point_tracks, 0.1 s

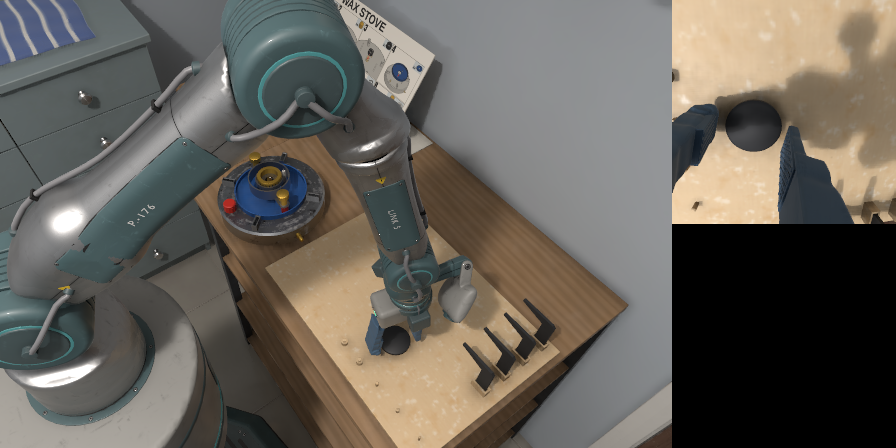R 135 191 939, 14 58 80, 94 -34 8, 64. Camera 893, -1 -62 -78
0: (409.1, 299.3, 0.842)
1: (389.0, 338.9, 0.935)
2: (432.7, 322.3, 0.942)

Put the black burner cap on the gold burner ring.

0: (408.4, 298.3, 0.844)
1: (388.5, 338.0, 0.937)
2: (432.1, 321.4, 0.943)
